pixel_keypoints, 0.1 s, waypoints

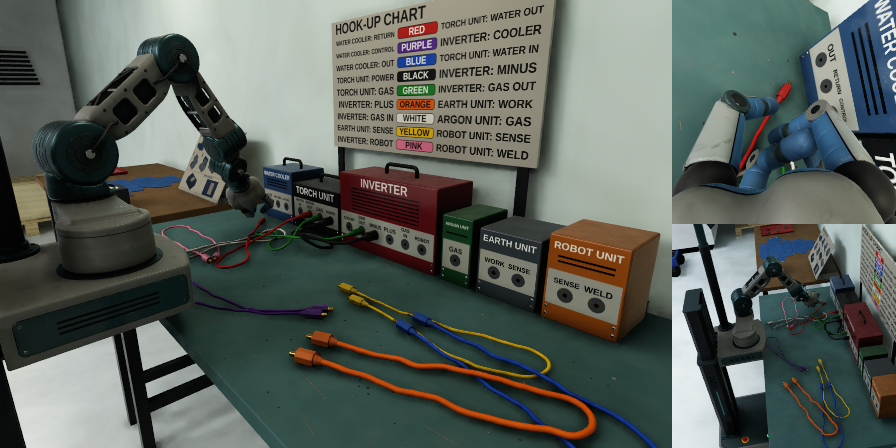R -248 -44 1331, 9 40 91, 99 0 -10, 25, tips 0 -22 157, -12 0 128, 0 22 158, 24 0 97. Base. Camera 391, -2 -96 -28

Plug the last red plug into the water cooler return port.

R408450503411477503428477502t500501500i499500500m500500501r500500502 B500500499
